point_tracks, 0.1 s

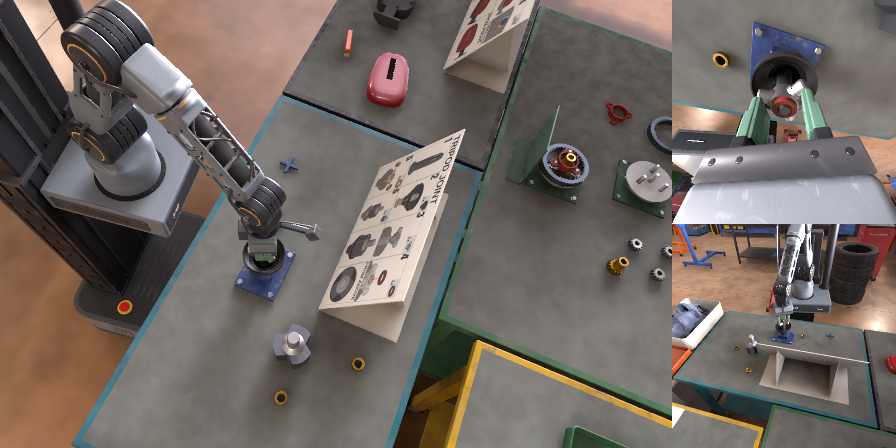R -151 43 1081, -9 44 89, 6 90 -43, 42. Base. Camera 1150, 9 -43 -90
0: (261.0, 218.2, 0.974)
1: (263.2, 230.4, 1.094)
2: (263.3, 257.3, 1.068)
base: (0.000, 0.000, 0.000)

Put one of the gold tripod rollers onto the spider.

0: (261.3, 217.1, 0.972)
1: (263.5, 229.4, 1.092)
2: (263.5, 256.3, 1.066)
